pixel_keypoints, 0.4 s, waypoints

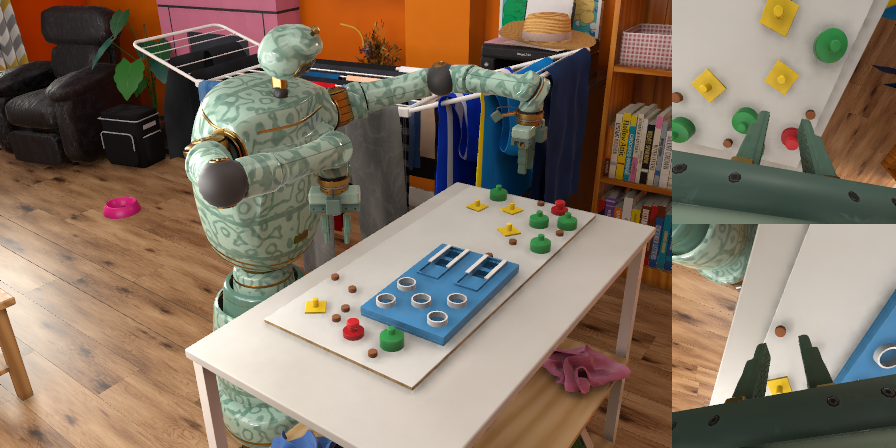R 3 31 1508, 6 90 43, 100 -2 -10, 33. L 503 -152 1754, 5 90 43, 59 -37 72, 33. Base. Camera 786, -6 -90 -43

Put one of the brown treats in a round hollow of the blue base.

R493476505486544508508549500 L703364511704424511697433511 B500500500
